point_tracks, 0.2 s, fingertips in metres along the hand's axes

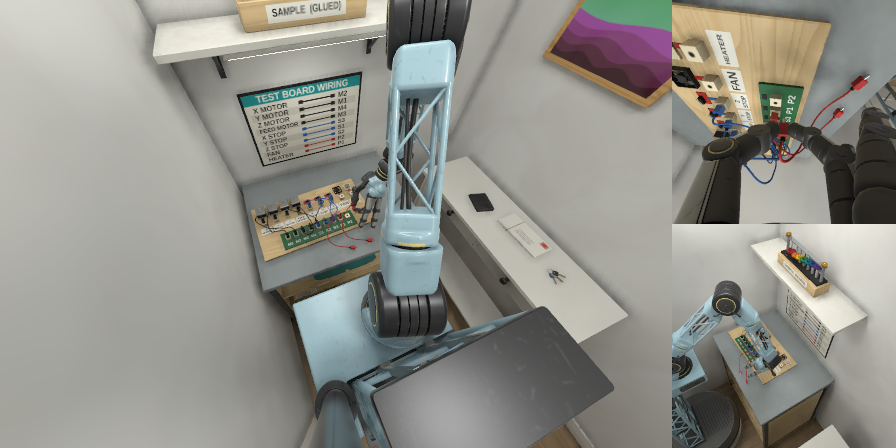R 90 -78 979, -48 61 63, 43 79 -44, 9, tips 0 -18 175, 30 107 171, 0 14 178, -30 95 177. Base. Camera 900, 0 -54 -84
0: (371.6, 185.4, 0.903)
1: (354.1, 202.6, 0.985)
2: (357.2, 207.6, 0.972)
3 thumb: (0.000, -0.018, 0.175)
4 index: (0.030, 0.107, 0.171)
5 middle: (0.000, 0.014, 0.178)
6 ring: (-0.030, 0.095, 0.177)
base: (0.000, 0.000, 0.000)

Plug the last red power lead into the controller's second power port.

0: (369.0, 186.8, 0.930)
1: (351.2, 203.9, 1.005)
2: (353.2, 207.3, 0.996)
3 thumb: (0.000, -0.004, 0.170)
5 middle: (0.000, -0.010, 0.166)
